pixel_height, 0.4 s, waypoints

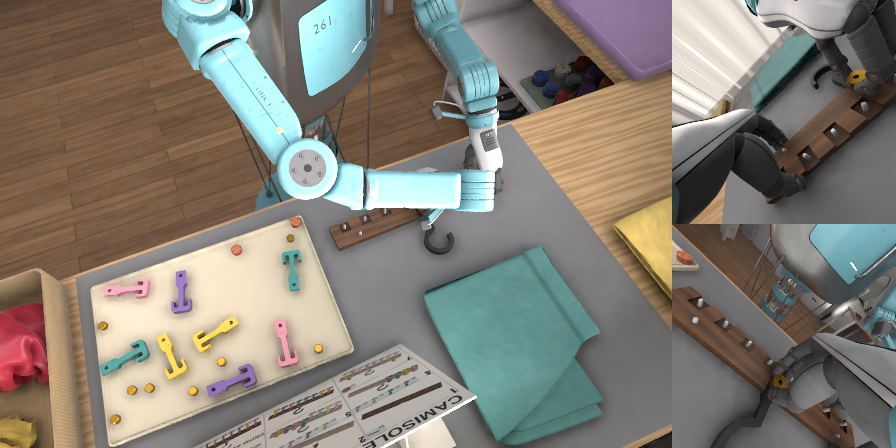R 146 849 519, 0 100 0, -37 0 93, 16, tips 16 32 124, 25 62 125, 6 63 124. L 274 864 591, 0 100 0, -38 0 93, 50, tips 16 -15 124, 21 -79 125, 5 -80 125. Base. Camera 880, -4 87 49, 100 5 0

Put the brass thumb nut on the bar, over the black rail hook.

R421205029500553499485t503525490i497487495m499489495 L475180017500500500485t503466491i500523495m500512497 B500500500
